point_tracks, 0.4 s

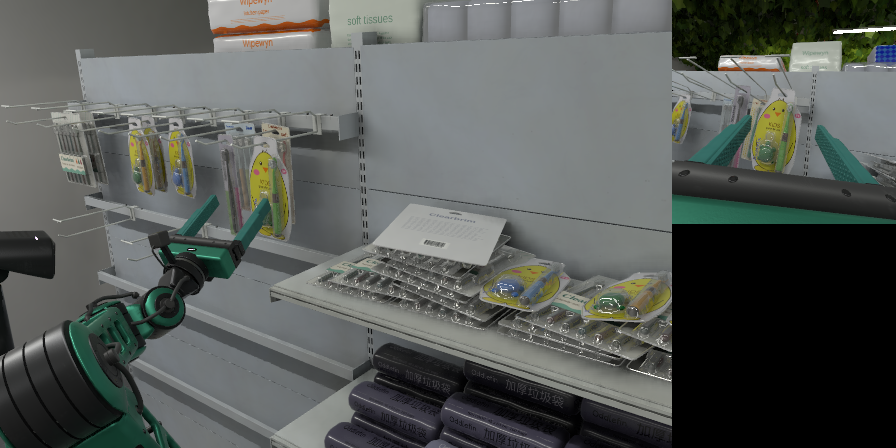R -183 -35 1175, 36 -64 68, 91 8 -41, 103. Camera 464, -6 -96 -29
0: (205.0, 247.0, 1.093)
1: (209.8, 202.1, 1.200)
2: (265.5, 206.4, 1.150)

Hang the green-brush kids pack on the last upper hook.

0: (204.7, 247.2, 1.094)
1: (209.5, 202.5, 1.201)
2: (265.2, 206.7, 1.151)
